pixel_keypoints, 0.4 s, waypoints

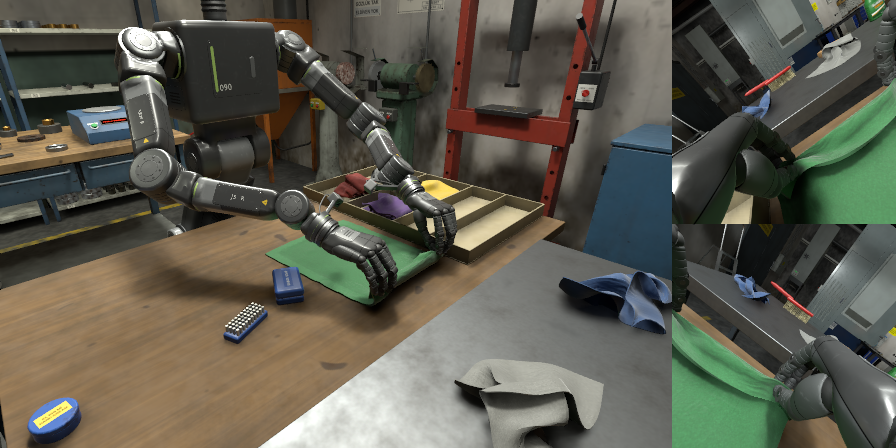R 91 115 755, 44 87 21, 73 -21 -65, 1, tips 17 44 122, 21 61 126, 4 60 126, -13 53 122, -27 55 109. L 228 55 881, 19 98 -2, -51 12 85, 0, tips 17 -39 124, 22 -56 127, 3 -53 125, -13 -47 122, -27 -49 109. Base. Camera 1272, -2 -91 -42

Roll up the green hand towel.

R507509523541585499546581504t502522489i499480492m500490496r500500500l500499500 L580458526595532499600530505t502471486i498521491m502509496r500499500l500499500 B500500500
